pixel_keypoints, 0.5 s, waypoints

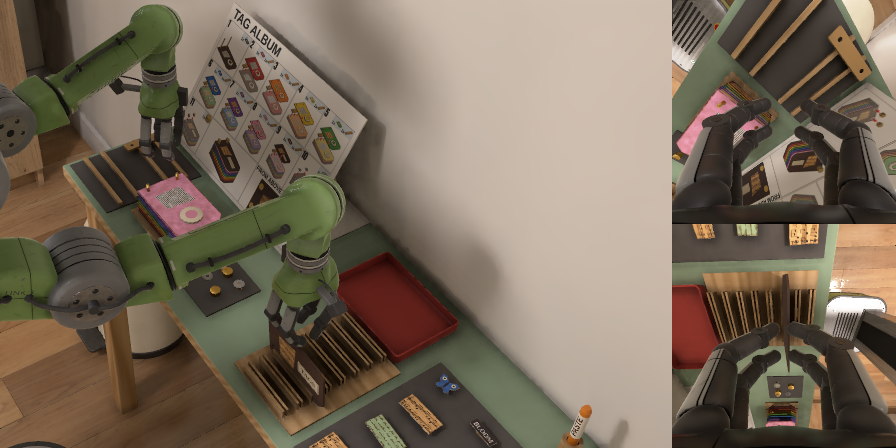R -52 156 1430, -8 71 70, -81 36 -47, 7, tips 19 -12 147, 18 12 147, -18 12 146, -18 -12 146. L -320 -146 1767, -8 72 69, 15 -67 72, 31, tips 19 25 146, 18 -22 147, -18 -22 147, -18 21 147. Base. Camera 1239, 8 -71 -70

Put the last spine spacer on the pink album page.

R469572500473646501456659499t500500500i500500500m500500500r500500500 L319277523322345520323366524t500497501i500502499m500502499r500499499 B500500500
